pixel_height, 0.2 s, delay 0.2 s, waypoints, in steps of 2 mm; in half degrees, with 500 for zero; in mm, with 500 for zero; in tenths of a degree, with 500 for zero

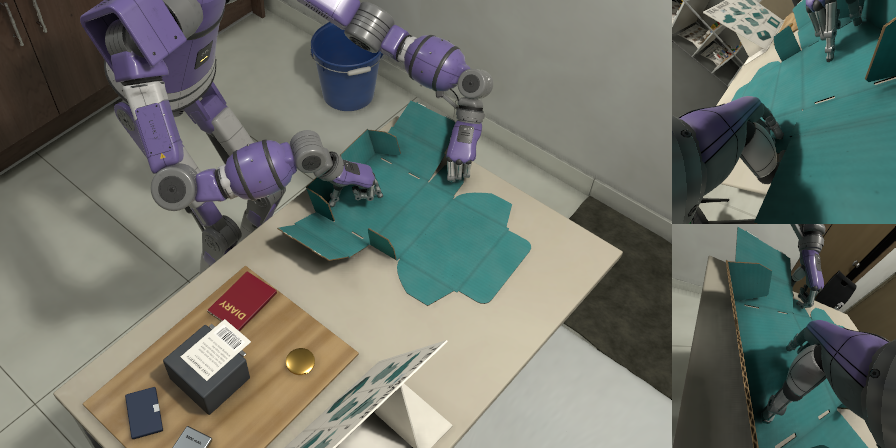R 11 1433 1228, 2 100 -1, 98 -1 21, 69, tips 15 -12 123, 15 102 125, 6 44 75, -10 40 66. L 244 1450 1310, 0 100 -5, 25 5 97, 11, tips 16 -28 107, 18 -64 106, 6 -43 74, -10 -41 66. Base. Camera 2246, -2 78 63, 100 3 0

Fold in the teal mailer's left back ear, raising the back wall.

R355202397500499502486t500519504i502487503m500500500r500500500 L452176400478501508499t502498500i499498502m500499500r500500500 B500500500
